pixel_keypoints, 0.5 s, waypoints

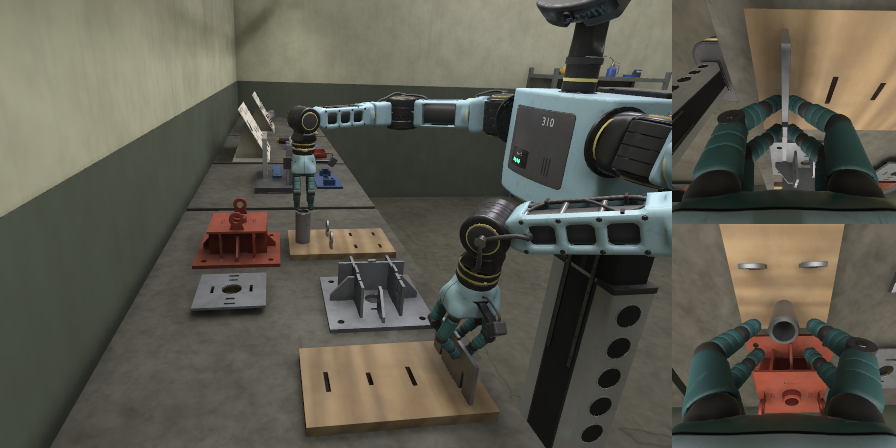R -90 -62 1188, -3 94 35, 12 35 -93, 46, tips 19 -31 131, 19 31 131, -19 31 131, -19 -31 131. L 196 192 699, -6 84 53, -99 2 -14, 0, tips 19 9 130, 19 -7 131, -19 -7 131, -19 9 130. Base. Camera 498, 3 -94 -35

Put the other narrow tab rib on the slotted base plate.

R468401500466459497467469503i500500500m500500500r500500500 L627505517603601505616597514t500479489i500533478m500531478r500470480 B500501500
